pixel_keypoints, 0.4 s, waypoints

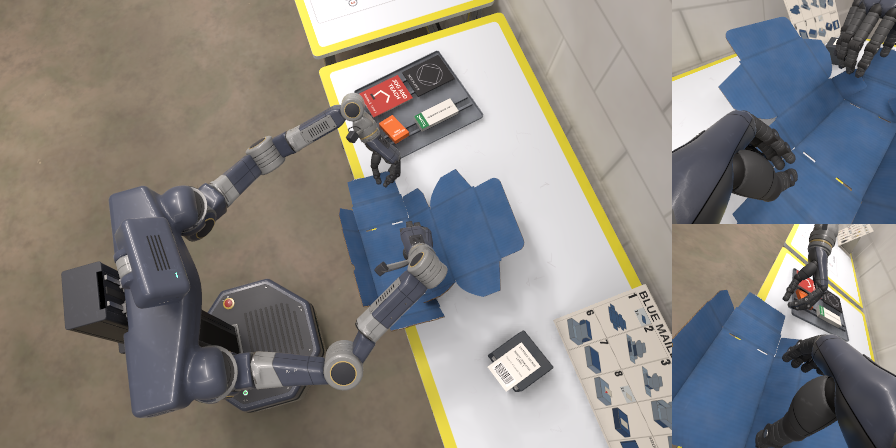R 197 73 1411, 11 36 93, -13 -92 37, 89, tips 15 -5 125, 21 98 125, 4 99 125, -13 99 122, -28 99 105. L 138 -126 1546, -6 80 60, -96 -21 18, 5, tips 15 -37 124, 21 -57 126, 4 -57 125, -12 -58 122, -37 -58 109. Base. Camera 2353, -10 -33 -94

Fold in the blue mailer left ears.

R573519498575568500569516497t500501500i500500500m500500500r500500500l500500500 L550383497540434498552438497t500500500i500500500m500500500r500500500l498502500 B500498500
